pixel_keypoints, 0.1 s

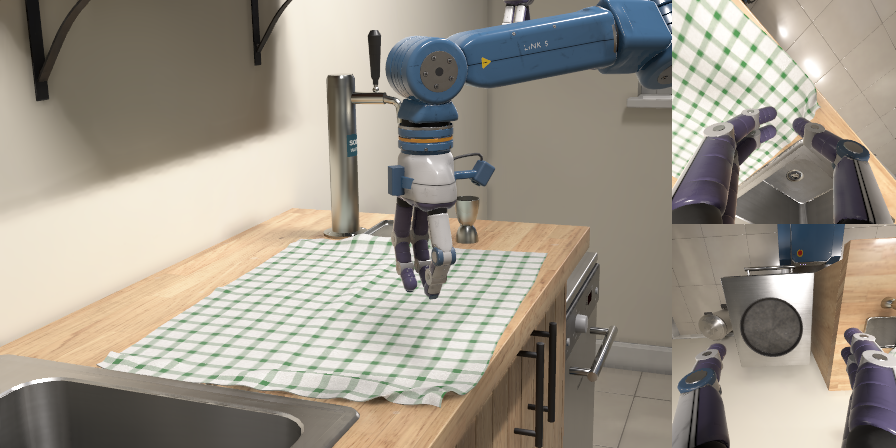R 378 -361 1930, 4 97 23, -40 23 -89, 126, tips 0 -75 146, 12 74 147, -12 74 147. L 100 63 1052, 2 97 24, 32 22 -92, 17, tips 0 18 145, 12 -16 147, -12 -16 147. Camera 1340, -4 -97 -23

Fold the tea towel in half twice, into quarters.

R681150500 L591452492602623476575595506t500517500i500482500m500482500
